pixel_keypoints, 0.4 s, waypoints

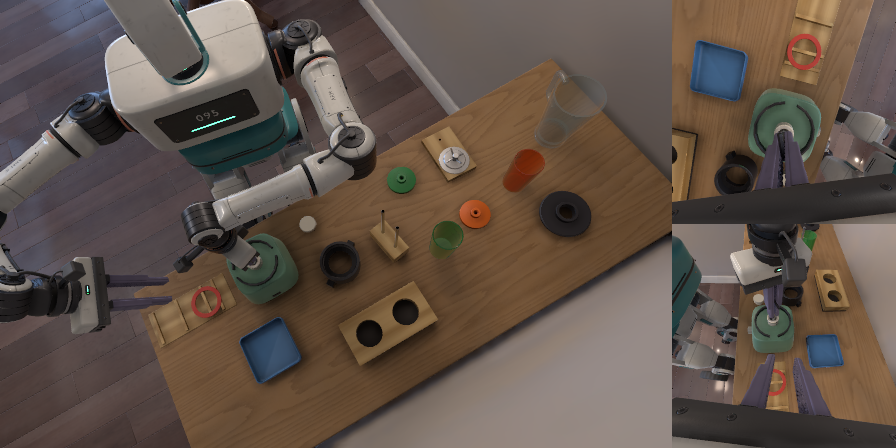R -362 139 843, 61 8 79, 30 90 -33, 30. L -207 80 955, 11 31 94, -78 -56 27, 4. Base. Camera 1067, -11 -31 -95

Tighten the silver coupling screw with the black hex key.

R266602500 L393528493408546492414551495 B500500500
